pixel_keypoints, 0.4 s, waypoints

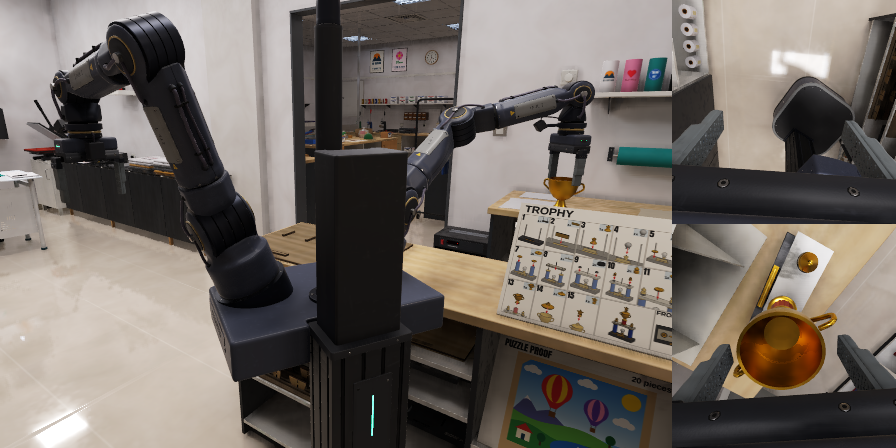R 637 -128 1139, 0 96 27, -10 -26 96, 97. L -542 -70 914, 0 96 27, 57 -22 79, 110. Base. Camera 1361, 0 -96 -27

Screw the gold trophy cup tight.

R733358497749428509704421486 L251371500 B500500500
